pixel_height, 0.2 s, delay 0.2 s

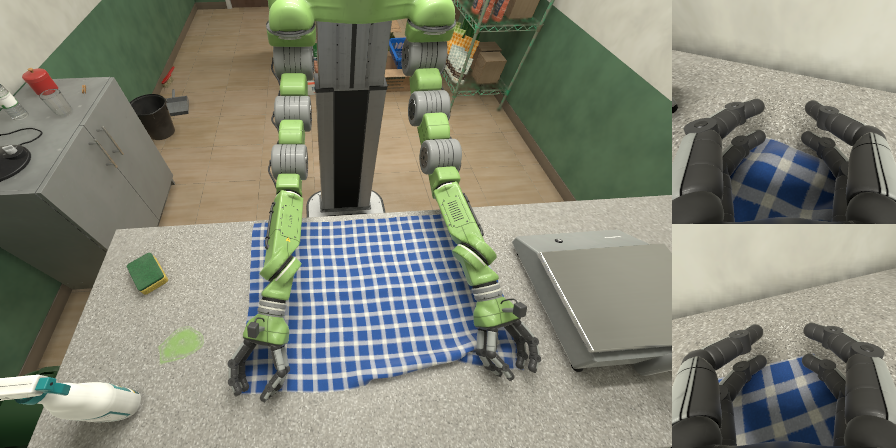R -165 712 89, -17 36 -92, -98 6 20, 40, tips 18 -28 146, 18 28 147, -18 27 147, -18 -28 147. L 385 712 130, 24 36 -90, -96 -6 -29, 40, tips 18 28 147, 18 -27 147, -18 -28 146, -18 27 146. Camera 741, 0 81 58, 100 0 0

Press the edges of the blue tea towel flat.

R254389027500500500501t500500500i500500500m500500500r500500500 L513367027500500500501i500500500m500499501r500500500
